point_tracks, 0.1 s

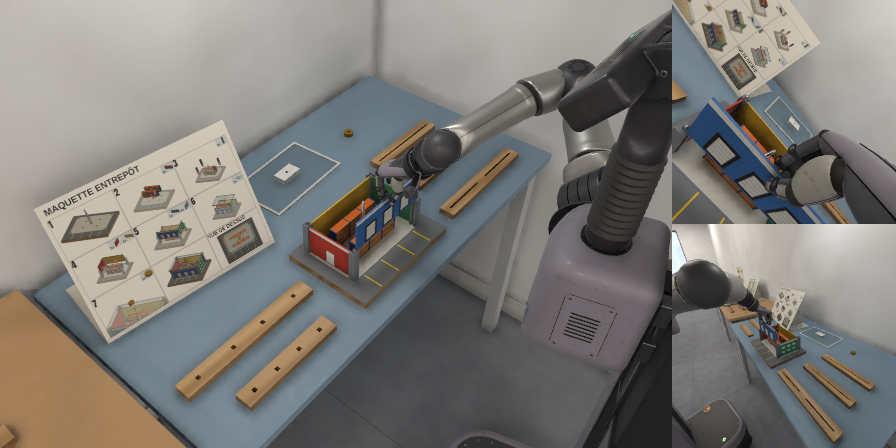R 109 -51 1357, -1 71 70, -75 -48 47, 1, tips 12 33 105, 20 46 106, 5 46 105, -9 35 50. Base. Camera 1809, -1 -72 -69
0: (391.9, 153.1, 1.272)
1: (391.4, 200.7, 1.352)
2: (383.6, 196.2, 1.362)
3: (0.012, 0.033, 0.105)
4: (0.020, 0.046, 0.106)
5: (0.005, 0.046, 0.105)
6: (-0.009, 0.035, 0.050)
base: (0.000, 0.000, 0.000)

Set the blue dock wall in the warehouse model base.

0: (391.9, 154.1, 1.274)
1: (391.3, 201.6, 1.354)
2: (383.8, 197.2, 1.363)
3: (0.013, 0.039, 0.103)
4: (0.019, 0.042, 0.104)
5: (0.005, 0.044, 0.105)
